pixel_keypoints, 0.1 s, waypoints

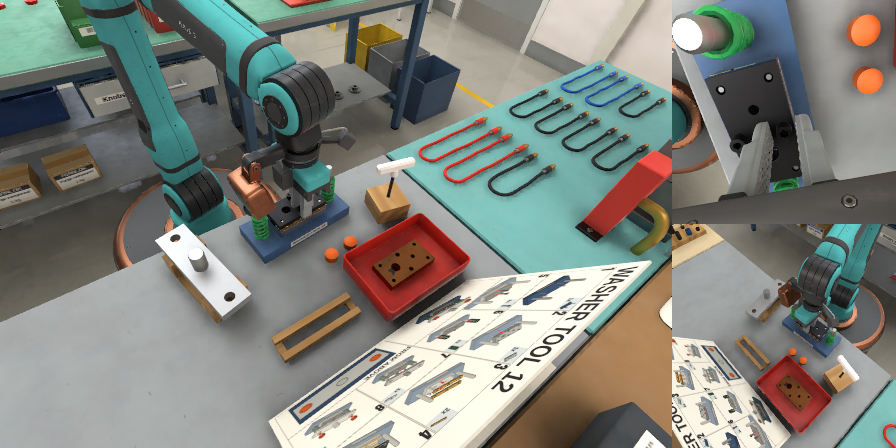R -66 -34 671, -5 63 77, 61 63 -47, 21. Camera 575, 6 -63 -77

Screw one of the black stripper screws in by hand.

R463398500456465494474479505
